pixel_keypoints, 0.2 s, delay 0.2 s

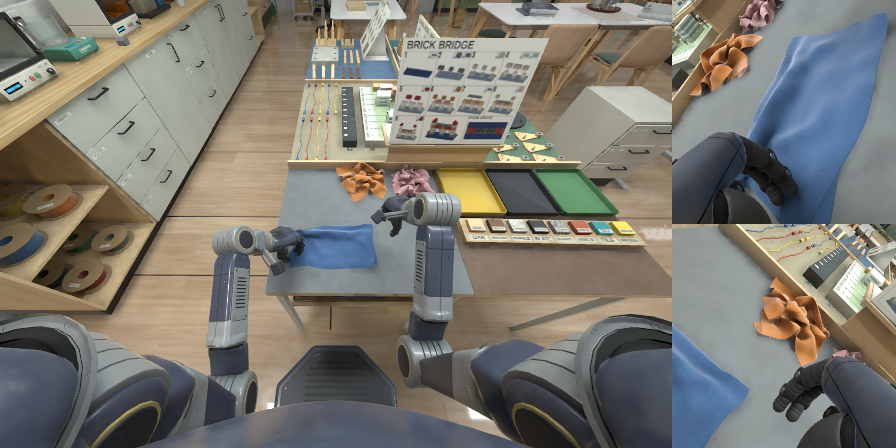R 160 3 664, 0 58 81, -15 -81 57, 40, tips 15 19 125, 23 74 125, 6 74 125, -10 40 66, -21 39 59. L -137 97 704, 0 58 82, -66 61 -44, 23, tips 14 -28 125, 23 -65 125, 6 -66 125, -10 -40 66, -21 -39 60. Base. Head 0 54. Camera 645, 0 -58 -81

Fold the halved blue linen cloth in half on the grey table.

R562460500556515496550486504t500499500i500501500m500500500r500500500l499500500 L449514502453550507459541497t501491499i500508500m500509500r500500500l500500500 B500500500
